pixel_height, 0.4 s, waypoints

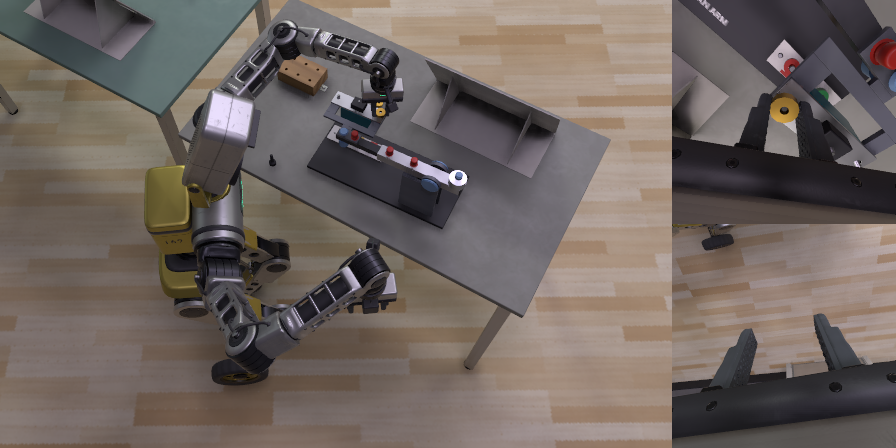R 52 1396 492, 0 100 0, 99 0 10, 59. L 109 1590 1138, 0 100 0, -100 0 -4, 26. Base. Camera 1826, -1 90 44, 100 1 0

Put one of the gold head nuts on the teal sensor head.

R366305430 L379112235500603500490 B500500500
